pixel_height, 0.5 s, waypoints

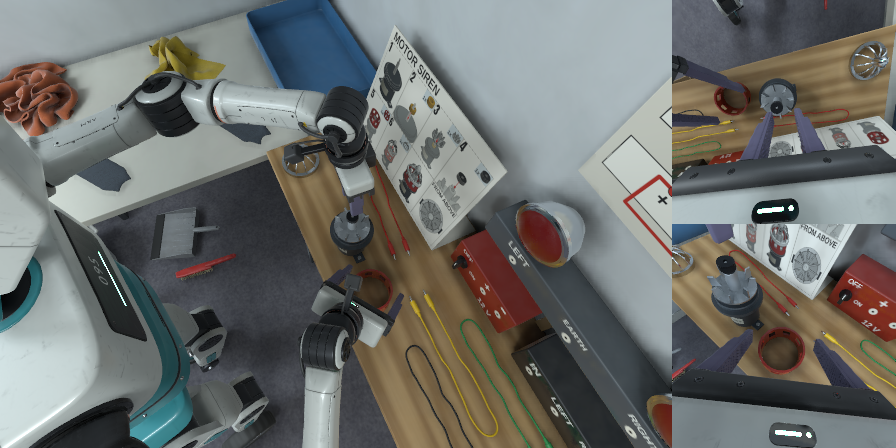R 62 784 227, 35 74 57, 85 0 -52, 112. L 21 677 374, 7 100 2, -32 0 95, 38. Camera 865, -2 90 43, 100 2 0

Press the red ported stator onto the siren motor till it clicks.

R372285082500502500500 L351182203496432483500
